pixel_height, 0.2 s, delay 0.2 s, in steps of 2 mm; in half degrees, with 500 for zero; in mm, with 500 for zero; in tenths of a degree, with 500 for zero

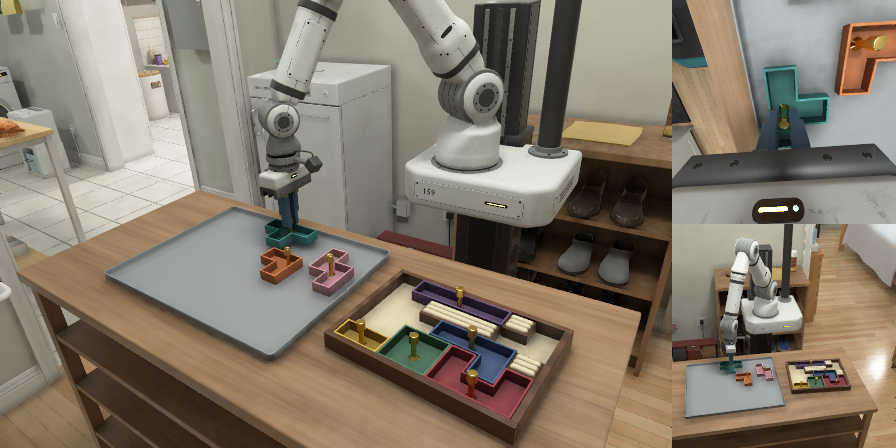R -129 465 953, 0 100 0, -58 0 -81, 12. Base. Camera 1378, -3 45 89, 100 6 0

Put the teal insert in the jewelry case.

R288204474500499500494
